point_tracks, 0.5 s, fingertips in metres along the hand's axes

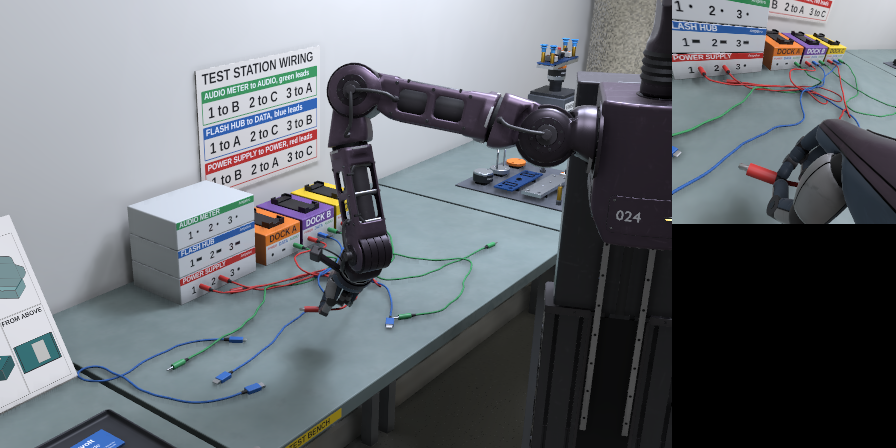R -27 161 1553, -44 85 30, 7 -29 95, 0, tips 14 30 91, 16 44 92, 6 38 53, -9 36 48, -18 35 44. Base. Camera 1642, 1 -93 -37
0: (349.5, 256.2, 1.517)
1: (320.0, 313.6, 1.543)
2: (320.9, 309.3, 1.562)
3 thumb: (0.014, 0.030, 0.091)
4 index: (0.016, 0.044, 0.092)
5 middle: (0.006, 0.038, 0.053)
6 ring: (-0.009, 0.036, 0.048)
7 little: (-0.018, 0.035, 0.044)
base: (0.000, 0.000, 0.000)

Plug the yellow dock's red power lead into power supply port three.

0: (348.5, 258.2, 1.500)
1: (317.7, 311.4, 1.543)
2: (322.6, 307.8, 1.561)
3 thumb: (0.015, 0.035, 0.088)
4 index: (0.017, 0.039, 0.090)
7 little: (-0.018, 0.034, 0.044)
